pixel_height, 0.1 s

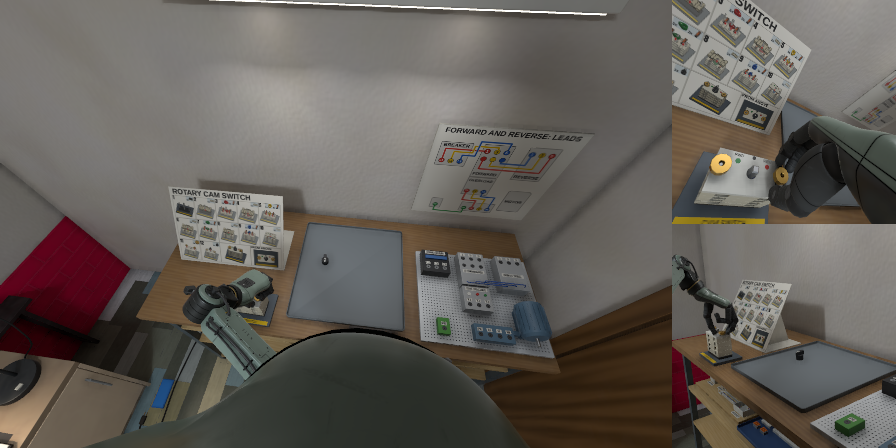R -254 841 355, 0 100 0, 52 0 86, 30, tips 20 31 149, 31 81 150, 8 81 150, -13 48 79. Base. Camera 952, 0 79 61, 100 0 0

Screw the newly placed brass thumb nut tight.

R256295111501484500501t500500500i500500500m500500500r500500500
